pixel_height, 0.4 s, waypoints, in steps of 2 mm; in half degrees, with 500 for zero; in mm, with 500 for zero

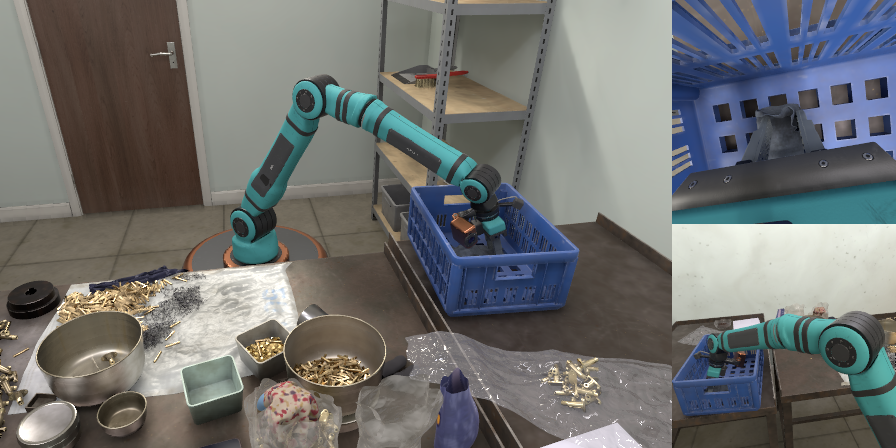R 459 722 1199, 34 94 8, 18 2 -98, 35. Camera 1511, 0 47 88, 100 -1 0

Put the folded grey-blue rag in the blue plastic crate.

R494249392501500500510
